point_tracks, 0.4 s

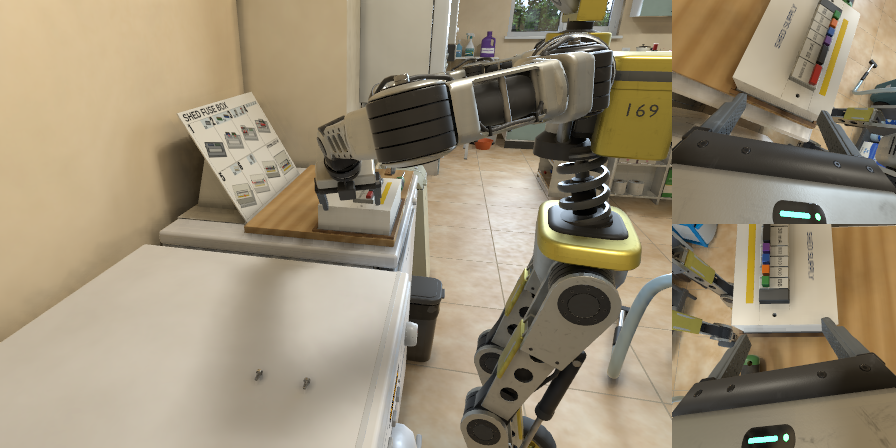R 98 -153 1186, -13 96 -26, -99 -13 1, 99. L 32 -48 940, 13 47 87, 99 -10 -10, 99. Base. Camera 1277, -1 -92 -39
0: (376.4, 124.8, 1.217)
1: (393.9, 168.4, 1.185)
2: (349.4, 162.6, 1.187)
10: (343.6, 167.3, 0.836)
11: (378.4, 197.5, 0.935)
12: (322.3, 203.3, 0.946)
base: (0.000, 0.000, 0.000)

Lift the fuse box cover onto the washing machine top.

0: (375.4, 121.0, 1.205)
1: (390.6, 166.7, 1.191)
2: (351.7, 158.2, 1.163)
10: (345.0, 160.5, 0.839)
11: (375.2, 187.5, 0.945)
12: (325.9, 203.8, 0.939)
